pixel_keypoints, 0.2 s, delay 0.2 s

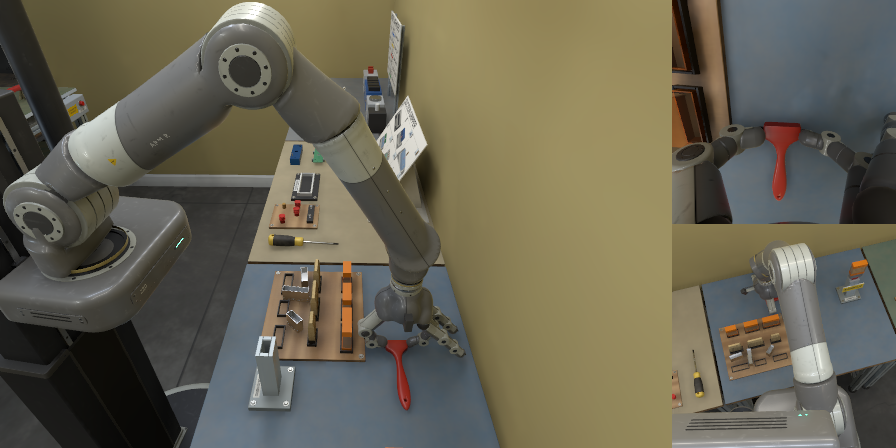R 133 260 850, 0 81 59, 100 -1 1, 40, tips 0 -35 158, 30 125 157, 0 29 160, -30 125 157. Base. Camera 721, 0 -81 -59

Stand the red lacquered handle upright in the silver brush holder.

R567609478551669480572668480t500504499i500489509m500494498r500489509
